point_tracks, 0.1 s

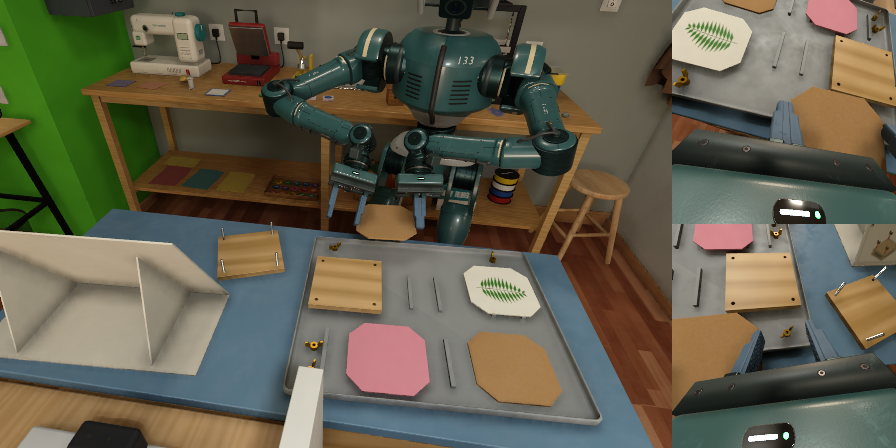R 18 -18 932, -24 95 -21, -96 -27 -11, 58. L 202 0 932, -3 98 -21, -100 -2 3, 0. Base. Camera 620, 3 -81 -59
0: (354.0, 170.1, 0.958)
1: (357.8, 219.9, 0.936)
2: (327.1, 211.2, 0.928)
10: (417.7, 175.6, 0.957)
11: (414.5, 222.7, 0.932)
12: (422.8, 222.9, 0.931)
base: (0.000, 0.000, 0.000)

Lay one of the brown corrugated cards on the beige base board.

0: (356.1, 169.7, 0.958)
1: (361.9, 219.5, 0.936)
2: (329.9, 211.3, 0.928)
10: (416.7, 174.9, 0.957)
11: (412.3, 221.8, 0.932)
12: (420.6, 222.2, 0.932)
base: (0.000, 0.000, 0.001)
